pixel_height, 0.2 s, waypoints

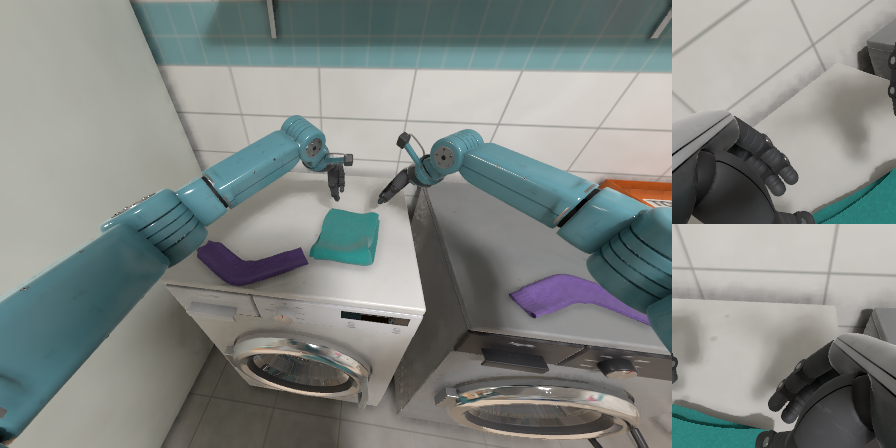R 128 335 506, -62 78 3, 37 25 90, 19, tips 15 30 124, 21 64 125, 4 64 125. L 6 339 540, 18 98 1, -20 4 -98, 26, tips 15 -26 124, 21 -67 125, 4 -67 125. Base. Head 9 40. Camera 428, 0 65 76, 100 0 0

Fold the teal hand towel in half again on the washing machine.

R383197093500500500499t500500500i500500500m500501500 L337189096502500500499t499501500i500500500m500500500 B500500500 E500500
